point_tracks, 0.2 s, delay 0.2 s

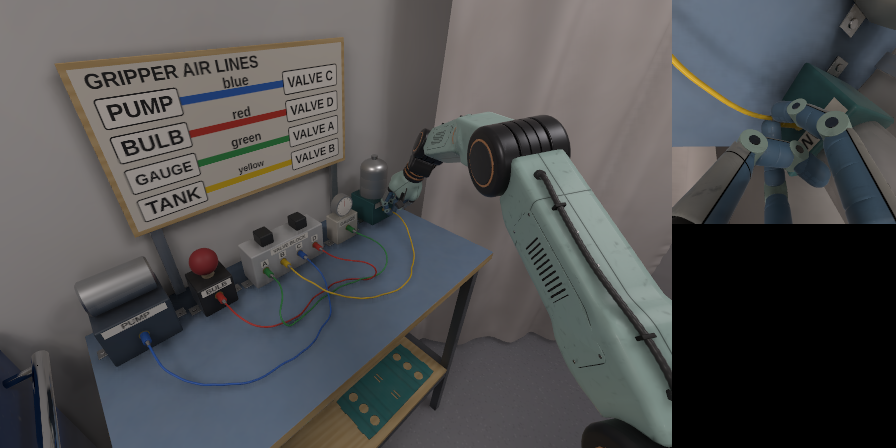R 167 -46 983, -27 57 78, -60 -73 33, 19, tips 0 28 100, 9 -9 143, -9 -9 143. Base. Camera 564, -3 -83 -55
0: (406.7, 181.7, 0.890)
1: (393.5, 212.5, 0.977)
2: (385.1, 203.3, 0.990)
3: (0.000, 0.028, 0.100)
4: (0.009, -0.009, 0.143)
5: (-0.009, -0.009, 0.143)
base: (0.000, 0.000, 0.000)

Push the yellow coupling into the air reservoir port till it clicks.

0: (402.7, 180.1, 0.900)
1: (388.6, 209.2, 0.989)
2: (382.7, 202.6, 0.998)
3: (0.000, 0.028, 0.101)
4: (-0.004, 0.000, 0.140)
5: (0.005, -0.001, 0.138)
